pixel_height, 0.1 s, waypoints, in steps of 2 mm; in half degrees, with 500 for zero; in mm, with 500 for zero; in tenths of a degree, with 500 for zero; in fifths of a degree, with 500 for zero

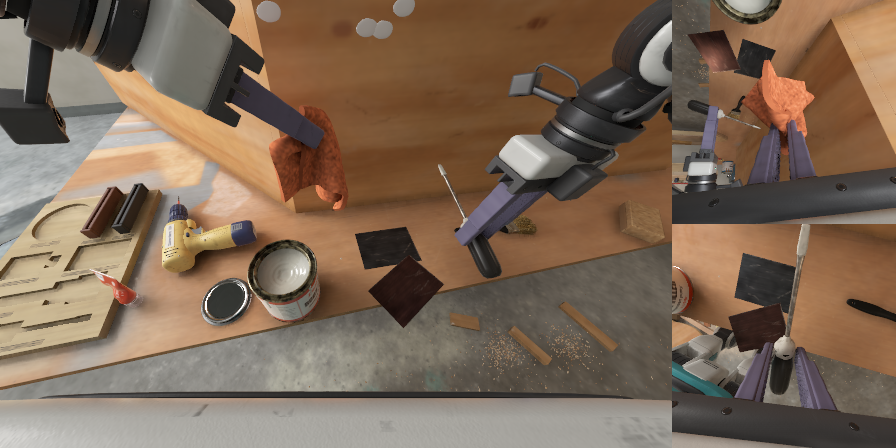R 230 302 219, -16 99 -2, 94 16 29, 32. L -36 146 260, 53 70 47, -67 0 74, 10. Base. Head 0 51. Camera 1365, 0 78 62, 100 0 0

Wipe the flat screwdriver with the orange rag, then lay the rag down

R471232538505462496469 L321132609500499500495 B500500500 E500497
